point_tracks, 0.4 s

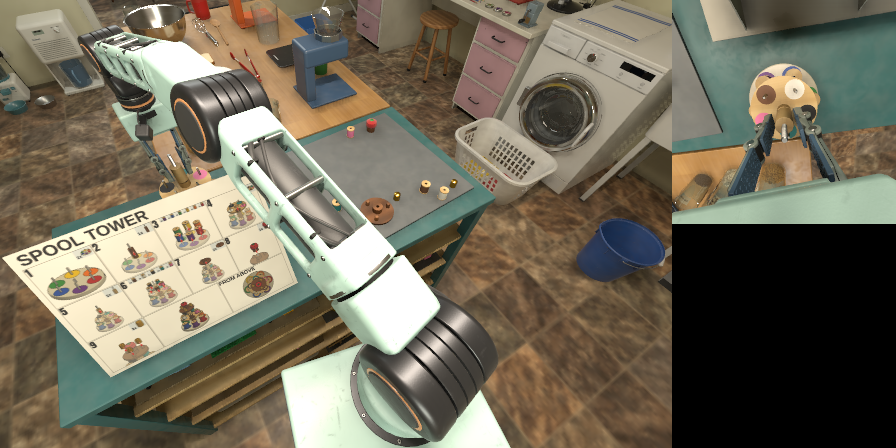R -394 -136 763, 0 59 81, -80 48 -35, 35. Base. Head -18 54. Camera 695, 0 -58 -81
0: (152.8, 127.4, 0.666)
1: (186.7, 163.4, 0.773)
2: (164.7, 172.8, 0.754)
base: (0.000, 0.000, 0.000)
head: (-0.306, 0.949)

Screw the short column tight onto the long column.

0: (152.7, 128.0, 0.667)
1: (185.7, 162.9, 0.776)
2: (165.7, 174.5, 0.752)
